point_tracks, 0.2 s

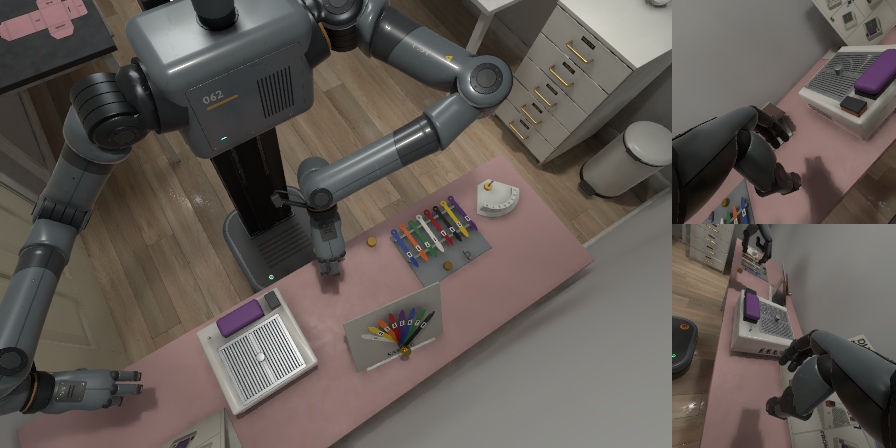R -440 318 767, -2 38 92, 100 3 1, 52, tips 17 12 124, 27 81 125, 6 81 125, -13 40 66. L -30 77 910, -3 38 92, -31 -88 35, 50, tips 17 -14 123, 27 -80 125, 6 -80 125, -13 -40 67. Base. Camera 1043, 3 -38 -92
0: (80.5, 381.3, 0.656)
1: (98.1, 380.7, 0.767)
2: (134.1, 381.7, 0.767)
3: (0.017, 0.012, 0.124)
4: (0.027, 0.081, 0.125)
5: (0.006, 0.081, 0.125)
6: (-0.013, 0.040, 0.066)
10: (322.4, 237.9, 0.799)
11: (318.1, 242.1, 0.922)
12: (326.9, 268.8, 0.898)
13: (0.017, -0.014, 0.123)
14: (0.027, -0.080, 0.125)
15: (0.006, -0.080, 0.125)
16: (-0.013, -0.040, 0.067)
base: (0.000, 0.000, 0.000)

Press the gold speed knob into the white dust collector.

0: (80.6, 381.2, 0.656)
1: (98.0, 380.7, 0.767)
2: (134.0, 381.7, 0.768)
4: (0.026, 0.081, 0.125)
10: (340.3, 227.2, 0.811)
11: (334.1, 232.5, 0.934)
12: (342.3, 258.9, 0.909)
14: (0.027, -0.081, 0.125)
